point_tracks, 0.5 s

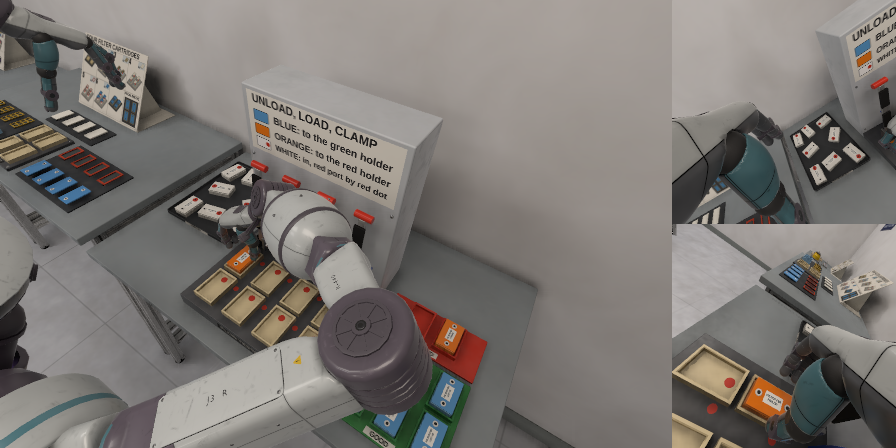R -257 65 949, -6 71 71, -83 -42 36, 62, tips 21 16 153, 30 99 155, 6 99 155. L -536 -283 743, -6 71 70, -54 57 -62, 119, tips 21 14 152, 30 -130 154, 6 -130 154. Base. Camera 795, 6 -71 -70
0: (234.4, 215.2, 0.864)
1: (252.1, 253.8, 0.934)
2: (230.0, 240.3, 0.964)
3: (0.021, 0.016, 0.153)
4: (0.030, 0.099, 0.155)
5: (0.006, 0.099, 0.155)
10: (55.7, 28.7, 0.658)
11: (50.3, 102.2, 0.700)
12: (114.6, 80.1, 0.786)
13: (0.021, 0.014, 0.152)
14: (0.030, -0.130, 0.154)
15: (0.006, -0.130, 0.154)
base: (0.000, 0.000, 0.000)

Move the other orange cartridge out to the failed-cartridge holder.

0: (235.3, 222.0, 0.879)
1: (252.0, 259.1, 0.950)
2: (231.4, 246.3, 0.977)
3: (0.021, 0.020, 0.153)
4: (0.030, 0.096, 0.155)
5: (0.006, 0.096, 0.155)
10: (55.7, 28.7, 0.659)
11: (50.4, 102.1, 0.700)
12: (114.6, 80.1, 0.786)
